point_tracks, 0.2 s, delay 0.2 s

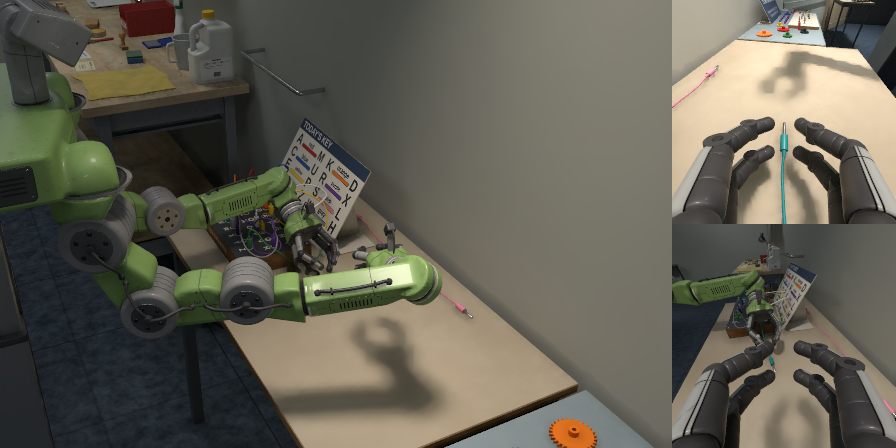R 79 72 1604, -27 -13 95, 96 -13 25, 21, tips 19 -18 147, 18 19 147, -18 18 147, -18 -19 147. L -29 103 1817, 48 80 -36, -82 27 -50, 21, tips 18 19 147, 18 -18 147, -18 -18 146, -18 19 147. Base. Camera 1051, 1 -87 -49
0: (390.6, 266.4, 1.489)
1: (362.5, 257.6, 1.599)
2: (380.6, 254.9, 1.609)
3: (0.019, -0.018, 0.147)
4: (0.018, 0.019, 0.147)
5: (-0.018, 0.018, 0.147)
6: (-0.018, -0.019, 0.147)
10: (300.2, 225.6, 1.860)
11: (316.2, 267.7, 1.807)
12: (330.1, 262.6, 1.827)
13: (0.018, 0.019, 0.147)
14: (0.018, -0.018, 0.147)
15: (-0.018, -0.018, 0.146)
16: (-0.018, 0.019, 0.147)
base: (0.000, 0.000, 0.000)

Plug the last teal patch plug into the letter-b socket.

0: (390.7, 266.5, 1.489)
1: (362.6, 257.7, 1.598)
2: (380.6, 255.0, 1.609)
10: (302.4, 237.0, 1.865)
11: (318.7, 279.2, 1.812)
12: (332.5, 274.0, 1.833)
13: (0.018, 0.018, 0.146)
14: (0.018, -0.019, 0.146)
